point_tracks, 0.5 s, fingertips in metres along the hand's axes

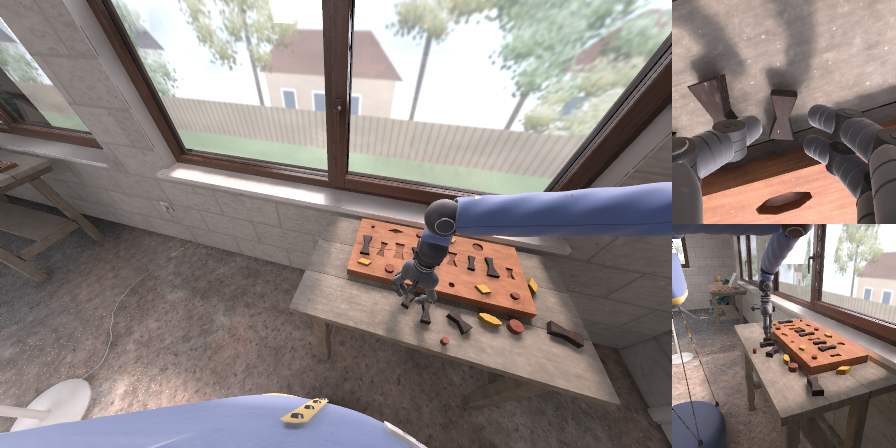R 261 248 786, 1 70 71, -78 -44 45, 39, tips 0 -32 177, 15 30 178, -15 30 178. Base. Camera 792, 0 -71 -71
0: (418.0, 275.3, 0.700)
1: (417.3, 298.5, 0.773)
2: (401.7, 288.7, 0.799)
3 thumb: (0.000, -0.032, 0.177)
4 index: (0.015, 0.030, 0.178)
5 middle: (-0.015, 0.030, 0.178)
base: (0.000, 0.000, 0.000)

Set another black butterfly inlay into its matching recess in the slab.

0: (416.2, 277.3, 0.713)
1: (414.2, 299.1, 0.787)
2: (401.8, 291.3, 0.809)
3 thumb: (0.000, -0.025, 0.177)
4 index: (0.015, 0.025, 0.178)
5 middle: (-0.015, 0.025, 0.178)
